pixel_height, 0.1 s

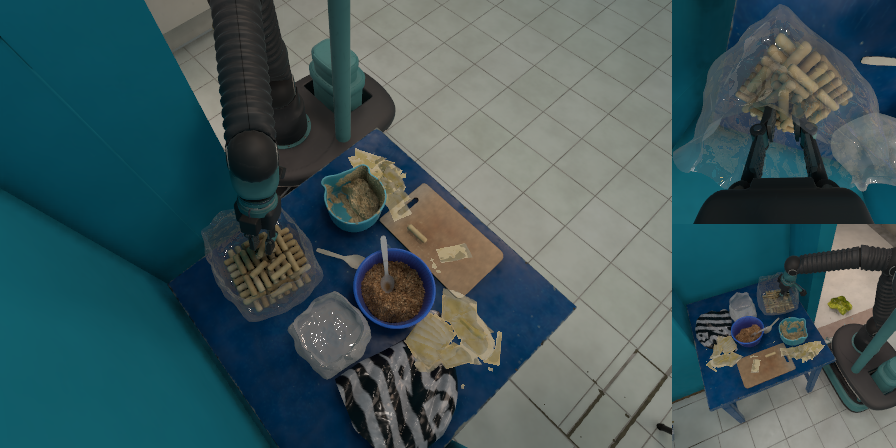R -175 696 268, -13 96 -24, 96 6 -27, 21. Camera 764, -3 91 41, 100 4 0

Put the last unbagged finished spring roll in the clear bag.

R260240080
